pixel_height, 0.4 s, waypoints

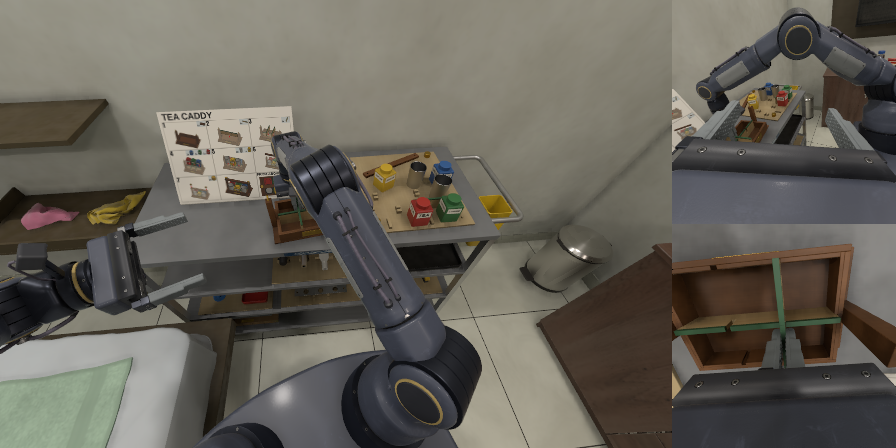R -122 630 592, 1 100 0, -97 1 -24, 5. L -242 362 245, 87 7 49, 47 20 -86, 110. Base. Camera 691, 0 77 63, 100 0 0

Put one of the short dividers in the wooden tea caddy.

R297207051500500500495 L187247329500500500500 B500499500
